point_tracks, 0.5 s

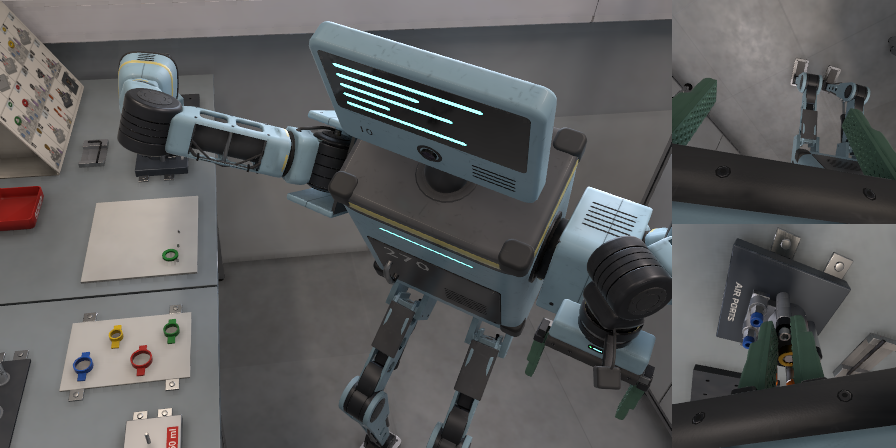R -421 -202 1513, -16 62 77, -73 45 -51, 13. L 318 215 838, -3 75 66, -85 -37 38, 110. Base. Camera 951, 3 -75 -66
0: (155.8, 99.6, 1.420)
1: (164.9, 135.5, 1.521)
2: (152.7, 140.9, 1.504)
10: (603.8, 327.5, 0.759)
11: (528.2, 363.1, 0.863)
12: (625.7, 409.1, 0.814)
base: (0.000, 0.000, 0.000)

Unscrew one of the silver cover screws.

0: (155.5, 99.7, 1.420)
1: (162.7, 137.6, 1.516)
2: (154.0, 139.0, 1.508)
10: (603.9, 327.5, 0.759)
11: (528.2, 363.1, 0.863)
12: (625.8, 409.1, 0.814)
